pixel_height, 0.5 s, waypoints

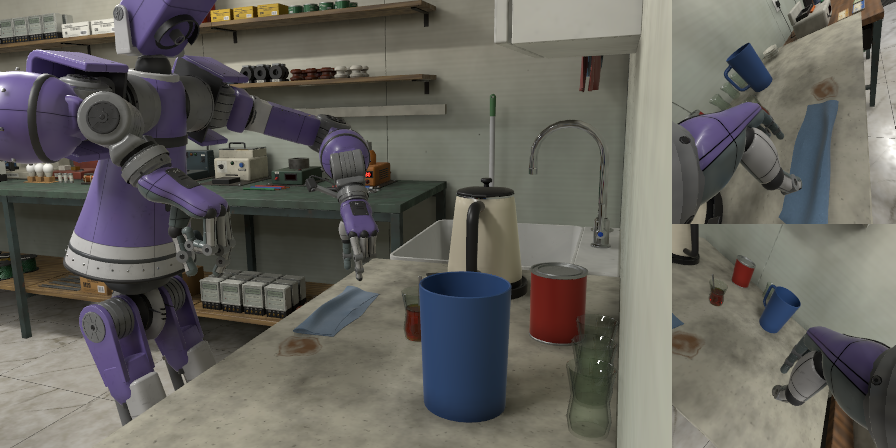R -183 211 793, 0 100 0, 97 0 -22, 11, tips 15 28 124, 15 65 125, 7 43 74, -10 40 66. L 23 334 1200, -5 100 0, -26 -1 96, 44, tips 15 -6 124, 15 -87 125, 7 -44 74, -10 -40 66. Camera 415, -1 20 98, 100 4 0

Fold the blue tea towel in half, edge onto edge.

R201266205500500500500t500500500i499500500m500500500r500500500 L345277067499540494500t500500500i500500500m500500500r500500500
